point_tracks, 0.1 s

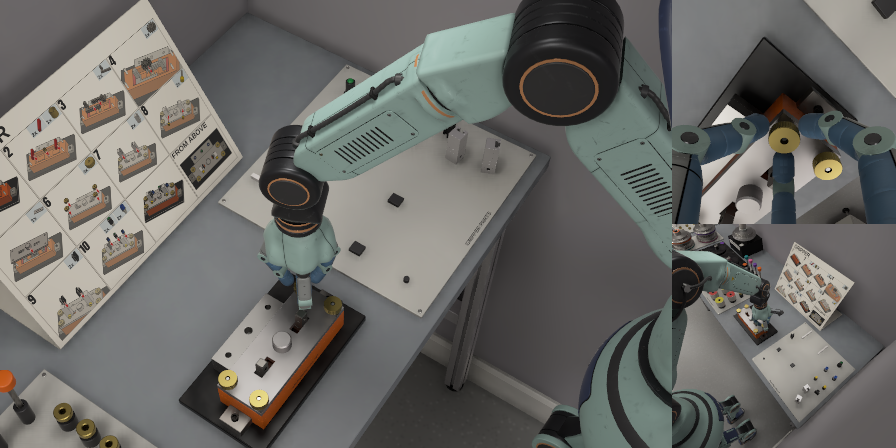R -46 81 1268, 0 58 81, 92 32 -23, 27, tips 0 -21 146, 18 11 147, -19 10 147. Base. Camera 1153, 0 -58 -81
0: (298.5, 231.9, 1.171)
1: (285.9, 276.4, 1.274)
2: (317.0, 287.9, 1.263)
3: (0.000, -0.021, 0.146)
4: (0.018, 0.011, 0.147)
5: (-0.019, 0.010, 0.147)
base: (0.000, 0.000, 0.000)

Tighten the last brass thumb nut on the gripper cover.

0: (298.4, 231.9, 1.171)
1: (288.9, 277.4, 1.273)
2: (313.8, 286.8, 1.264)
3: (0.000, -0.017, 0.146)
4: (0.013, 0.008, 0.147)
5: (-0.014, 0.008, 0.147)
